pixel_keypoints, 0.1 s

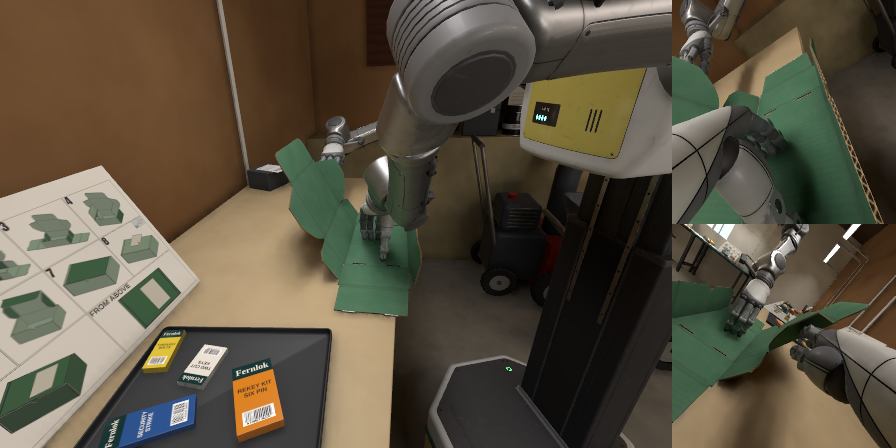R -2 -124 1042, -3 100 4, -18 4 -98, 38, tips 31 105 101, 28 156 104, 5 162 115, -19 156 105. L 108 51 804, 4 90 44, 14 43 -89, 83, tips 10 0 133, 25 -99 136, 6 -100 135, -11 -101 132. Camera 1263, -4 -90 -43

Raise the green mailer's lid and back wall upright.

R504382495505440499502437489t500500500i501503496m500503495 L543468503548549509538521500t500497501i500499500m500500501r500500500
